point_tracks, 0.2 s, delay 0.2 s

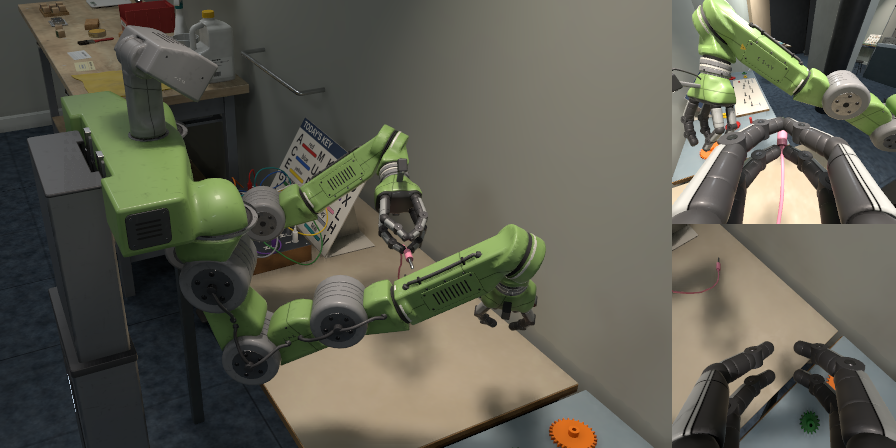R 317 171 1406, 12 49 86, 97 13 -21, 21, tips 19 -18 147, 18 19 147, -18 18 147, -18 -19 147. L 132 31 1410, 9 77 -63, -100 4 -9, 0, tips 18 4 146, 18 -6 147, -18 -11 147, -18 6 147. Base. Camera 1051, 1 -87 -49
0: (508.3, 287.1, 1.302)
1: (492.1, 312.0, 1.410)
2: (514.3, 315.5, 1.402)
3: (0.019, -0.018, 0.147)
4: (0.018, 0.019, 0.147)
5: (-0.018, 0.018, 0.147)
6: (-0.018, -0.019, 0.147)
10: (396.3, 192.5, 1.486)
11: (399.8, 239.9, 1.409)
12: (410.2, 239.4, 1.411)
13: (0.018, 0.004, 0.146)
14: (0.018, -0.006, 0.147)
15: (-0.018, -0.011, 0.147)
16: (-0.018, 0.006, 0.147)
base: (0.000, 0.000, 0.000)

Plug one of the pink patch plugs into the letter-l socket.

0: (508.4, 287.2, 1.303)
1: (492.4, 312.1, 1.410)
2: (514.3, 315.5, 1.402)
10: (395.6, 192.3, 1.485)
11: (398.4, 239.6, 1.408)
12: (408.9, 239.3, 1.410)
13: (0.018, -0.010, 0.139)
14: (0.018, 0.016, 0.135)
15: (-0.018, 0.013, 0.135)
16: (-0.018, -0.015, 0.135)
